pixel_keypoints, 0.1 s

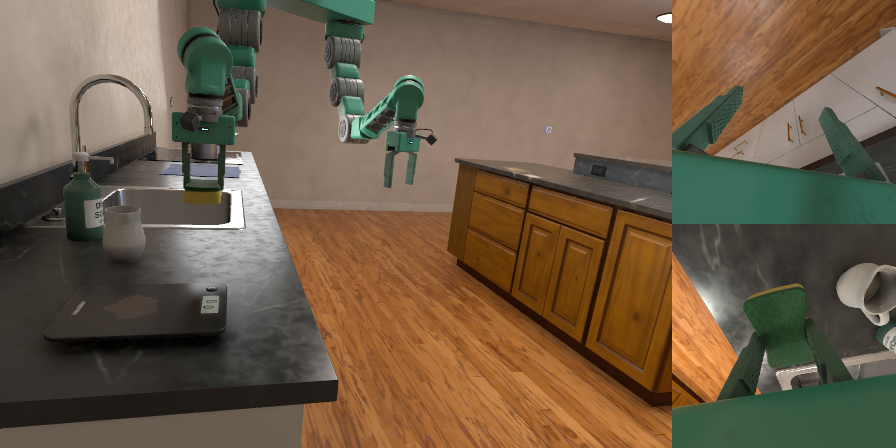R -257 -70 855, -8 97 24, -97 -2 -24, 51. L 180 -122 1261, -7 97 25, -65 14 -75, 104. Base. Camera 1219, 7 -97 -25

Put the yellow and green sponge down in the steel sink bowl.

R368351552383442549350440552 L566372501
